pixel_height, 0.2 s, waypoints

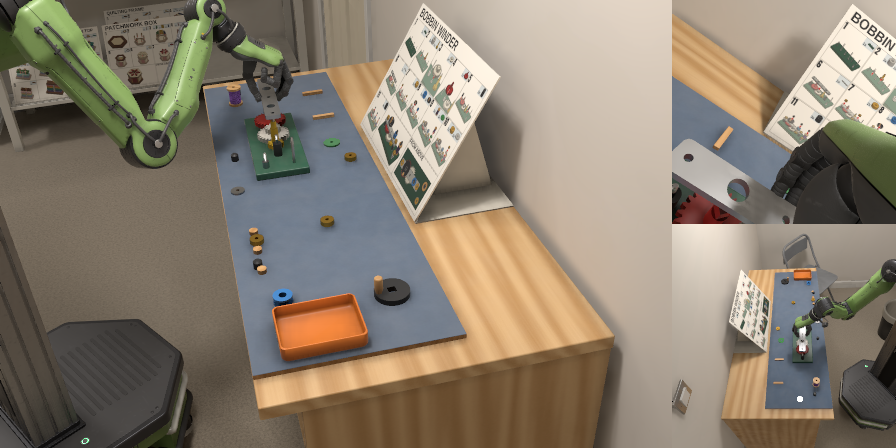R -185 656 1501, 1 100 -1, 99 0 16, 26, tips 15 25 124, 23 66 125, 7 66 125, -10 44 56. Base. Camera 780, -4 55 83, 100 6 0

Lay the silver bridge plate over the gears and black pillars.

R268096116500497499486t504533488i498482494m498484494r500500500 B500500500
